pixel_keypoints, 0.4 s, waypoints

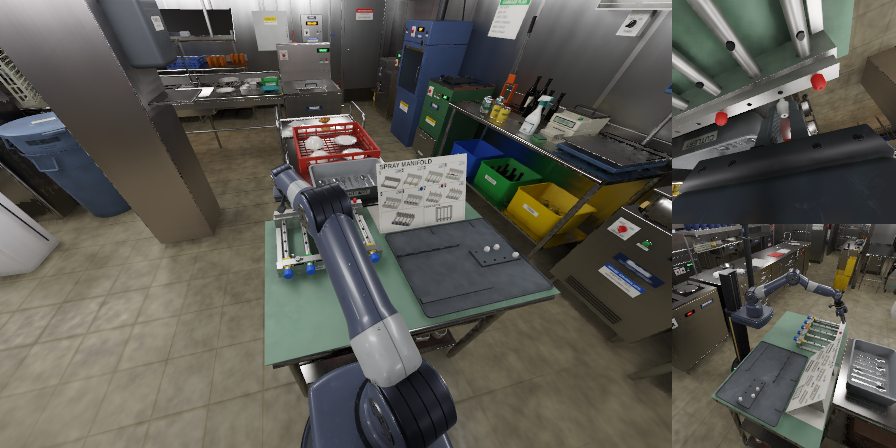R -183 -87 946, -6 32 95, -99 7 -8, 17. Base. Camera 721, 0 -72 -69

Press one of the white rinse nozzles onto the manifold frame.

R452451502458470501454469503 B500500500
